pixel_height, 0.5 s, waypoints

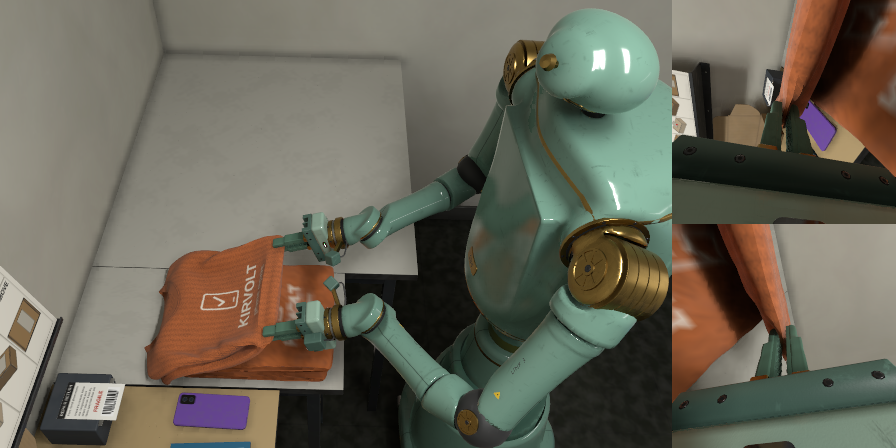R -104 1097 886, -94 33 2, -33 -94 1, 7. L -109 1099 662, -95 32 2, 32 95 0, 7. Base. Camera 1255, 1 76 65, 100 -2 0

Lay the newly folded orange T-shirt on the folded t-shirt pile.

R305262096500500496499 L299348094500500496497 B500500500
